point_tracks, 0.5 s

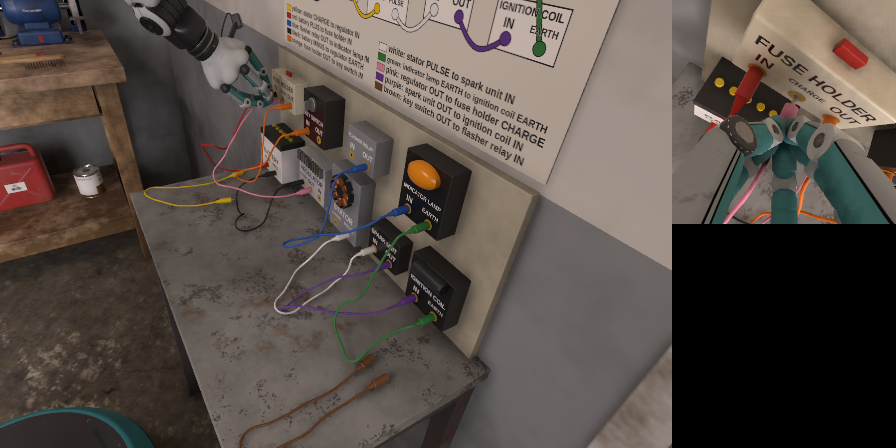R -153 -273 900, 58 38 72, 27 74 -61, 5, tips 0 -9 148, 7 -1 148, 4 10 148, -7 10 146, -11 -4 146. Base. Camera 553, 5 -80 -59
0: (219.8, 57.9, 0.814)
1: (262.6, 91.9, 0.907)
2: (264.5, 98.4, 0.892)
3: (0.000, -0.009, 0.148)
4: (0.007, -0.001, 0.148)
5: (0.004, 0.010, 0.148)
6: (-0.007, 0.010, 0.146)
7: (-0.011, -0.004, 0.146)
base: (0.000, 0.000, 0.000)

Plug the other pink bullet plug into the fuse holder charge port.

0: (222.0, 57.7, 0.816)
1: (264.7, 92.1, 0.908)
2: (266.3, 97.3, 0.896)
3: (0.000, 0.002, 0.142)
4: (-0.008, 0.003, 0.139)
5: (-0.004, -0.005, 0.138)
6: (0.000, 0.000, 0.140)
7: (0.000, 0.000, 0.140)
